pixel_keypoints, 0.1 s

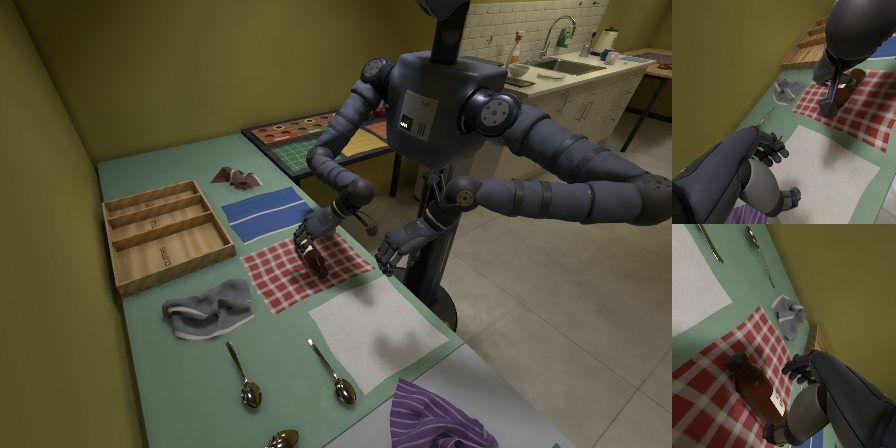R -64 58 981, -26 49 83, -83 33 -45, 73, tips 15 3 124, 21 91 125, 4 91 125, -13 90 122, -28 91 109. L 147 92 779, -2 79 61, 99 -7 12, 44, tips 15 -17 124, 21 -77 125, 4 -76 125, -12 -77 122, -27 -80 110. Base. Camera 732, 2 -79 -61

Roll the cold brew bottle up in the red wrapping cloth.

R486482519491508514465526512t500500500i500501500m500500500r500500500l500501500 L559494550566548546538553544t500500500i500500500m500500500r500500500l500500500 B500500500
